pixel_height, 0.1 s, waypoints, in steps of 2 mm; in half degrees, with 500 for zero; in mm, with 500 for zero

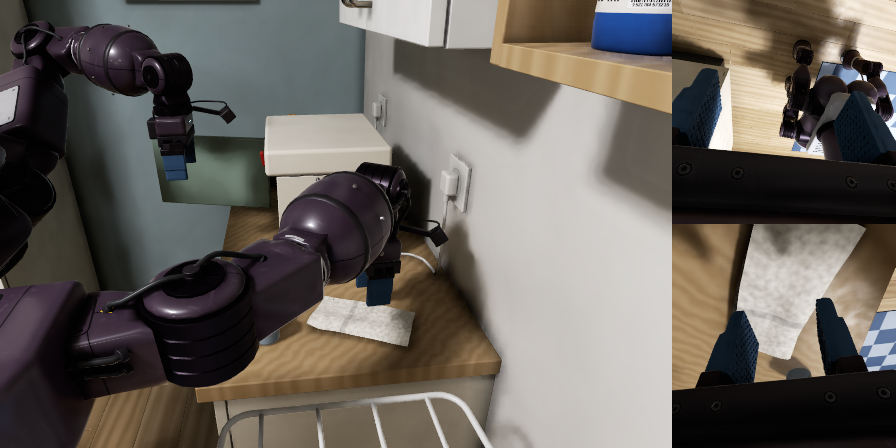R 61 422 630, -2 100 -6, 24 -5 -97, 49. L -307 290 869, 0 100 0, 13 0 -99, 94. Camera 1292, 0 44 90, 100 0 0

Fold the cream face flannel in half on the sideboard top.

R378290434503474502500 L181164501500500500500
